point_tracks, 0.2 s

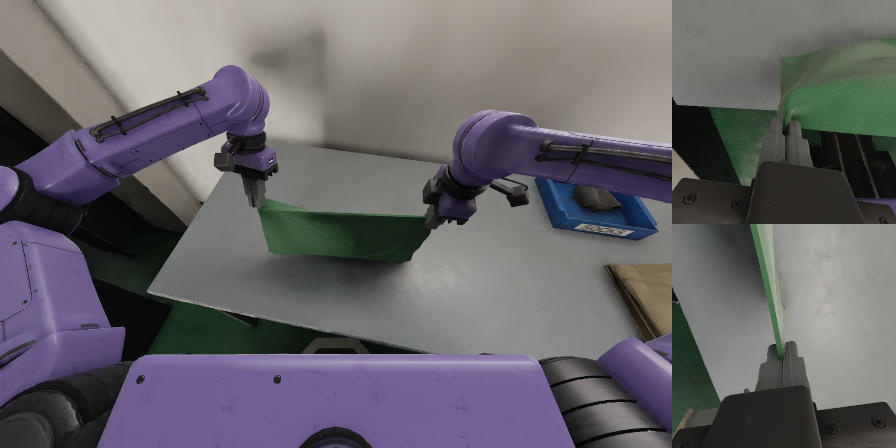R 204 -6 481, -1 48 88, 14 -87 48, 5. L -182 -55 515, -10 76 64, 94 28 -19, 5. Base. Head 0 57. Camera 1453, 0 -54 -84
0: (457.7, 185.0, 0.376)
1: (430.4, 225.3, 0.475)
2: (429.7, 215.2, 0.487)
10: (247.9, 148.1, 0.438)
11: (260.7, 200.4, 0.513)
12: (251.1, 197.6, 0.518)
base: (0.000, 0.000, 0.000)
head: (0.000, 1.000)

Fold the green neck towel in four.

0: (451.4, 185.5, 0.402)
1: (426.7, 222.7, 0.502)
2: (426.3, 215.0, 0.512)
10: (253.1, 151.6, 0.461)
11: (265.7, 200.5, 0.538)
12: (256.0, 197.6, 0.543)
